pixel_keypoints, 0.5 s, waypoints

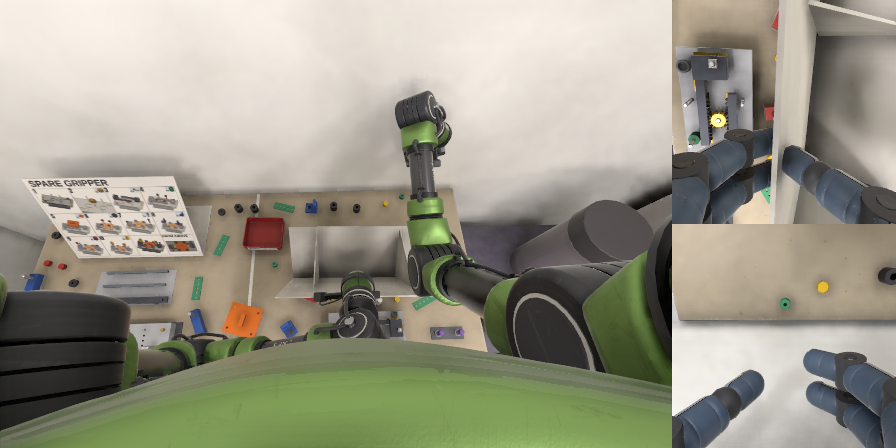R 246 -188 866, -1 29 96, -99 11 -4, 25, tips 0 -21 145, 12 21 146, -12 21 146. L 42 164 688, 0 23 97, 2 -97 23, 0, tips 0 6 143, 12 -8 146, -12 -7 146. Base. Head -4 67. Camera 965, 0 -40 -92

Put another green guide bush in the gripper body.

R579423691575446667565447668t500500500i500499501m500499501 L520606505517600504517613504t500476485i500523488m500524486 B500500500
